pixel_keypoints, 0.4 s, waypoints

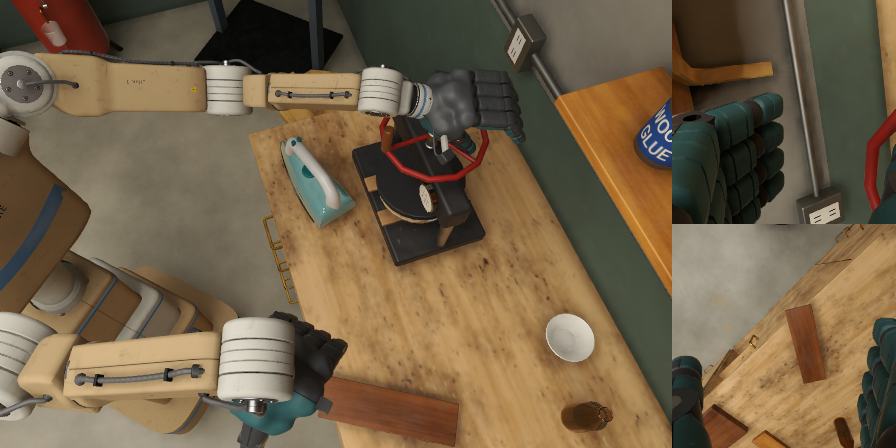R -75 239 736, 0 40 92, 45 -82 36, 156, tips 0 -96 181, 43 93 184, 14 93 184, -14 93 184, -43 93 184. L 324 -199 972, 93 10 35, -36 33 87, 101, tips 0 116 168, 43 -11 183, 14 -11 183, -14 -11 183, -43 -11 183. Camera 1211, 0 -40 -92

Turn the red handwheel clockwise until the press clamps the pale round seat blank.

R439732499417836499477665499 L571362499611399494644350502t500499501i500500500m500500500r500500500l500500500
